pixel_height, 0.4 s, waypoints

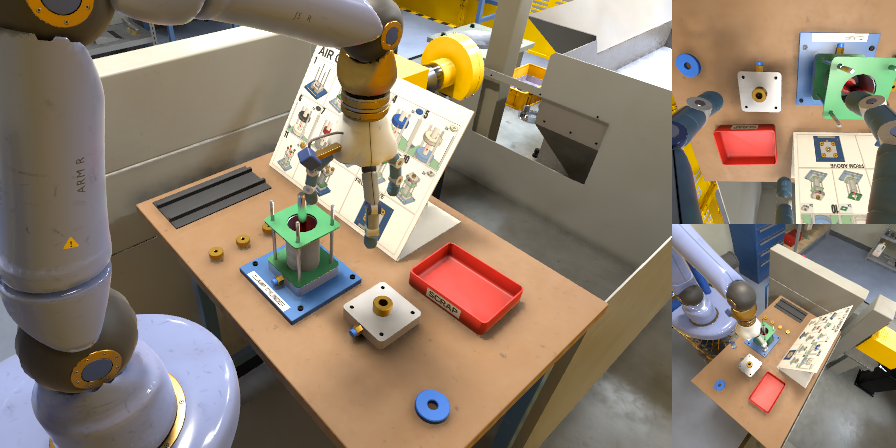R 44 432 565, 1 100 0, -19 0 98, 126, tips 0 -71 147, 62 36 147, -61 35 146. Base. Camera 646, 2 64 77, 100 -3 0

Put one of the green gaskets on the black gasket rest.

R302186205500500501501t500500500i500500500m500500500
